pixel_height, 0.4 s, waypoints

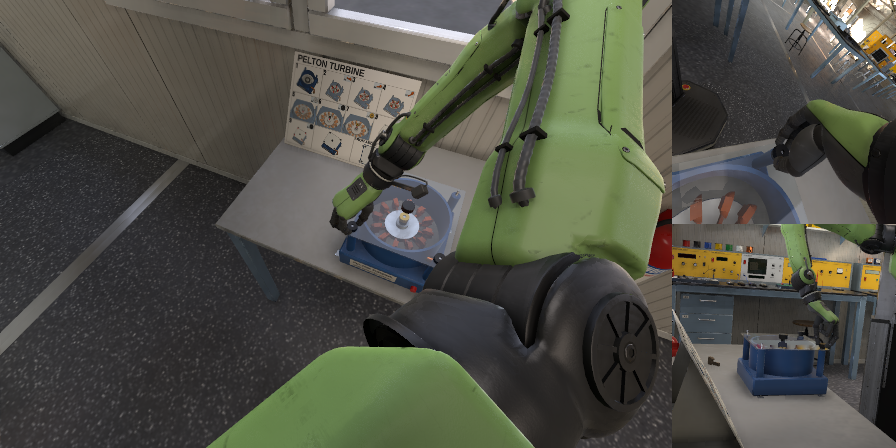R 40 572 364, 4 100 7, -92 7 -40, 17, tips 14 30 124, 24 62 125, 6 64 126, -10 41 60. Base. Head -37 57. Camera 748, 0 84 54, 100 0 0

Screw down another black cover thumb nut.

R352224176495533505485t503519494i498490497m500490496r500501497 B500500500
